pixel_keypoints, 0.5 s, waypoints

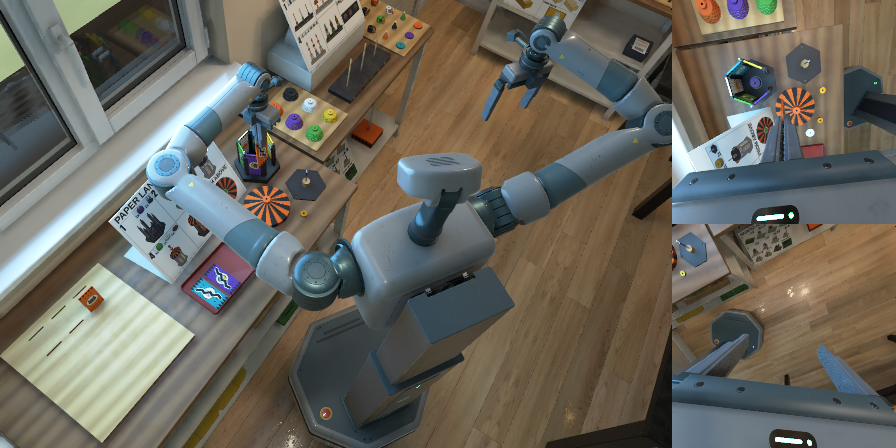R 487 -330 1410, -9 49 86, 90 -32 28, 128. L -232 -251 1511, -6 50 86, 84 50 -23, 3. Base. Camera 1490, 9 -49 -87

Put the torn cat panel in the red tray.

R685281500646337500687318500 L403439479413478478409475478 B500500500
